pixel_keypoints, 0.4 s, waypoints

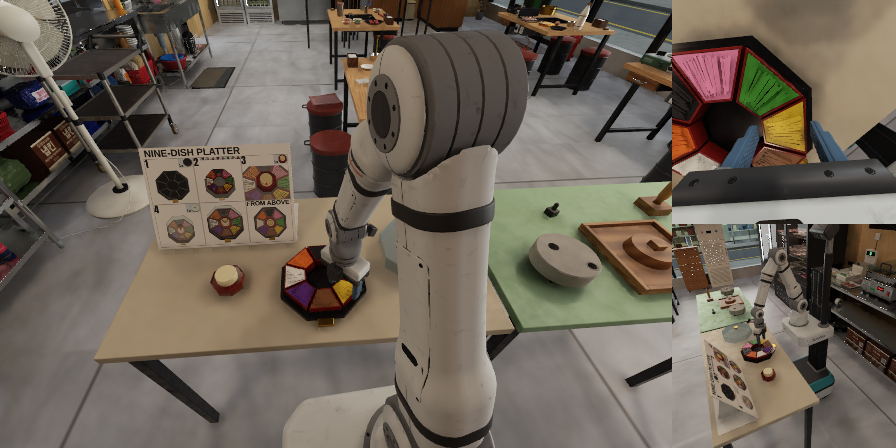R 20 159 742, 0 71 70, 77 45 -46, 65. Base. Camera 1486, 0 -71 -71

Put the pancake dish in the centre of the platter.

R492523449479557459507587451 B500500500
